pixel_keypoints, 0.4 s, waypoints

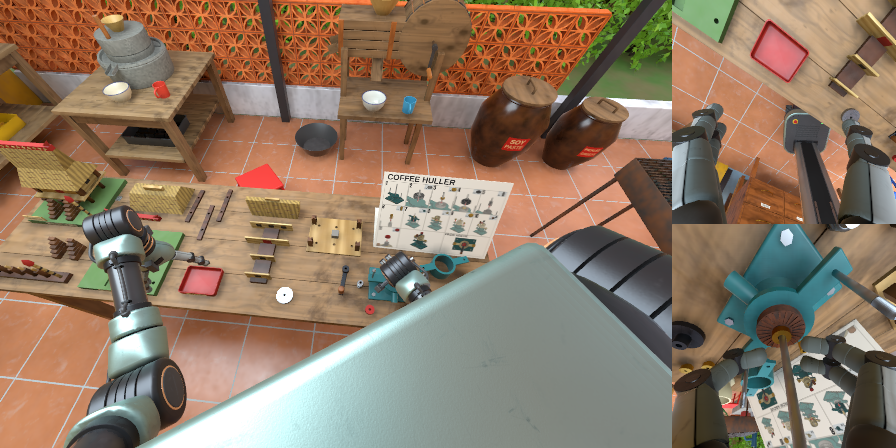R 207 167 870, 23 23 95, -63 -71 32, 32, tips 0 -26 130, 12 24 130, -12 24 131. L -429 132 709, 0 54 84, 90 -37 24, 126, tips 0 75 145, 12 -74 147, -12 -74 147. Base. Head -26 57. Camera 1680, 0 -54 -84

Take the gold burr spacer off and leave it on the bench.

R560573519567587515554565518t500500500i500500500m500499499 L314542500368556500312589500 B500500500
